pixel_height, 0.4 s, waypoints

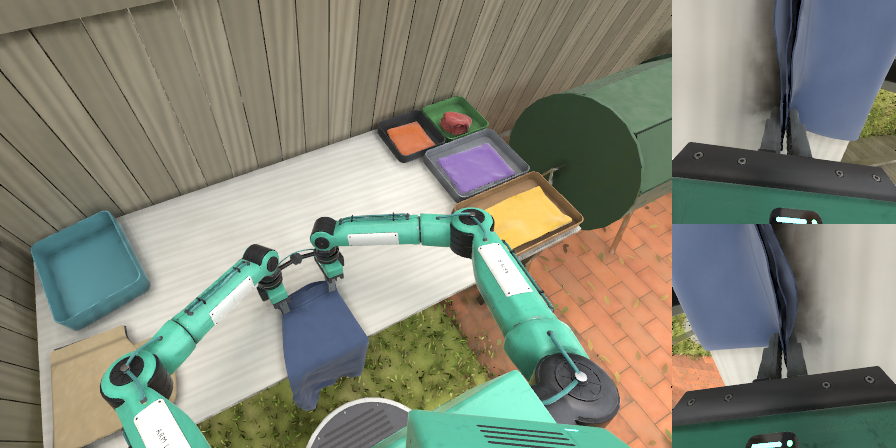R 4 1031 425, 8 94 -34, -42 34 84, 7. L -131 1028 356, 22 94 -27, 41 -34 -84, 8. Base. Camera 1067, 2 85 53, 100 -2 0

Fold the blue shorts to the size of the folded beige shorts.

R330284035500500500501 L284306038500500500501 B589500502
